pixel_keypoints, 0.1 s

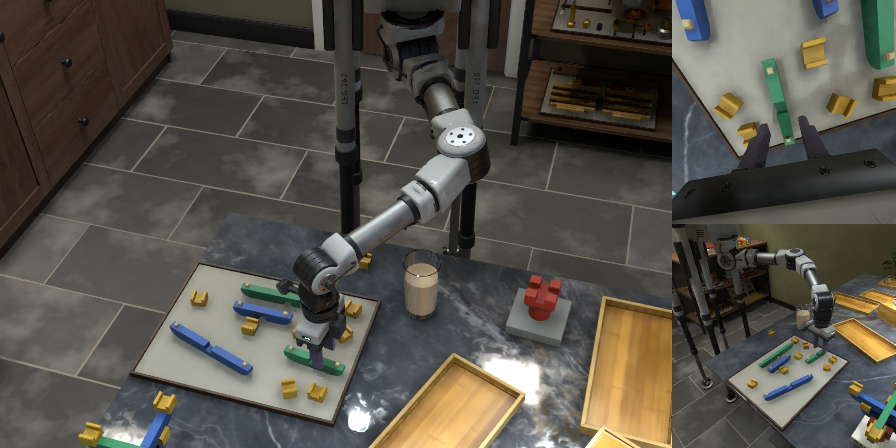R -24 246 1659, 4 73 68, 43 -62 65, 40. Base. Camera 1358, -4 -74 -68

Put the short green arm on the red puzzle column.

R484636506485706512491690499 B500500500
